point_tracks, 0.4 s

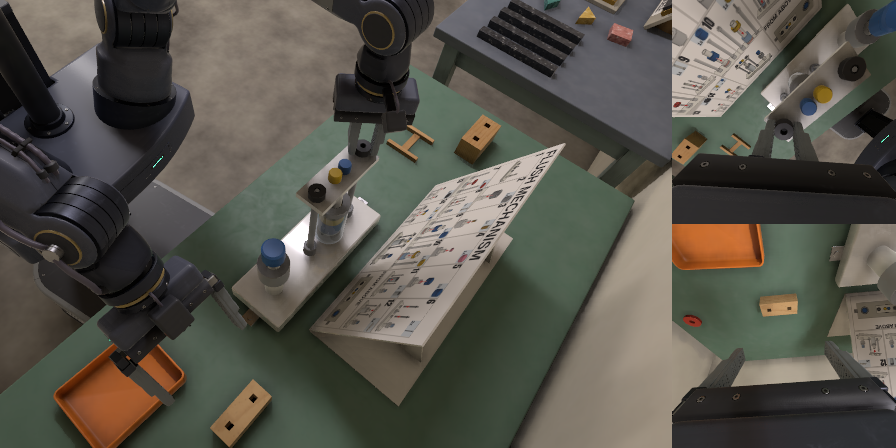R -167 164 553, 35 74 57, 62 -64 46, 110. L 43 -122 692, -11 51 85, -99 -2 -11, 24. Base. Camera 758, 11 -51 -86
0: (143.8, 291.3, 0.484)
1: (159.3, 397.0, 0.523)
2: (238.3, 316.1, 0.582)
10: (377.2, 85.4, 0.589)
11: (348.5, 144.3, 0.689)
12: (376.4, 145.5, 0.694)
base: (0.000, 0.000, 0.000)

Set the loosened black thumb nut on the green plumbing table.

0: (143.8, 291.3, 0.484)
1: (159.3, 397.1, 0.523)
2: (238.4, 316.2, 0.583)
10: (378.6, 70.3, 0.572)
11: (351.5, 132.6, 0.673)
12: (374.5, 134.3, 0.677)
